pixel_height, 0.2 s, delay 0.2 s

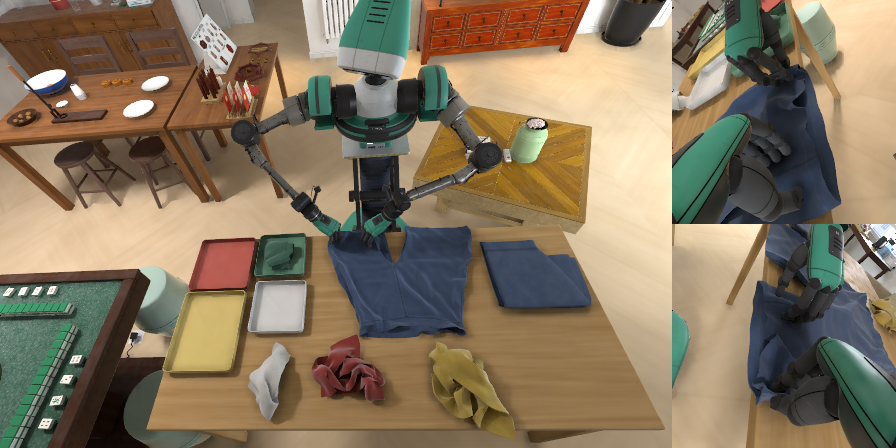R -114 1088 782, 0 100 0, 92 0 -38, 0, tips 15 38 125, 22 52 126, 1 51 126, -12 47 122, -27 49 109. L 49 1091 771, 0 100 0, 95 0 30, 39, tips 15 -19 124, 21 -74 125, 4 -73 125, -13 -74 121, -28 -76 109. Base. Camera 1108, -7 79 61, 100 9 0

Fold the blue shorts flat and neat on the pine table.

R332235019t504538481i497477490m503489494r500500500l500501500 L374235017500500500490t500496500i500507500m500507500r500508500l500508500 B500500500
